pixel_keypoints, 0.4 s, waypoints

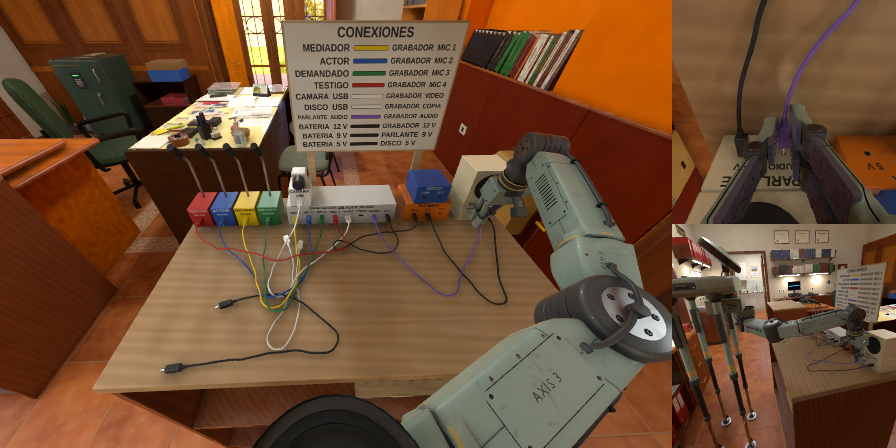R 422 -17 711, -3 56 83, -100 2 -5, 11. Base. Head 0 41. Camera 503, 0 -75 -66

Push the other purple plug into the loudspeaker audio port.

R666447503644488502637488503 B500500500
